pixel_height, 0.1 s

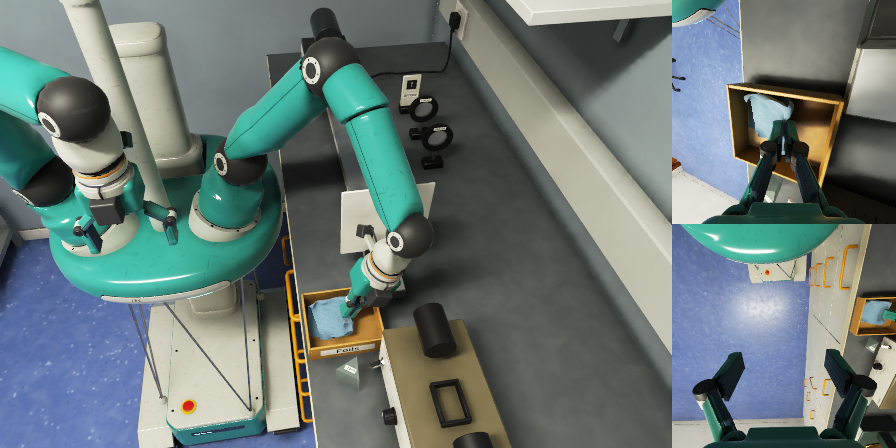R -290 554 465, 0 100 0, 99 0 16, 96. L 30 781 499, -37 93 3, 92 36 18, 2. Camera 823, 0 74 67, 100 -1 0

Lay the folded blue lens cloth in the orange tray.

R135243269 L351312030500501490503
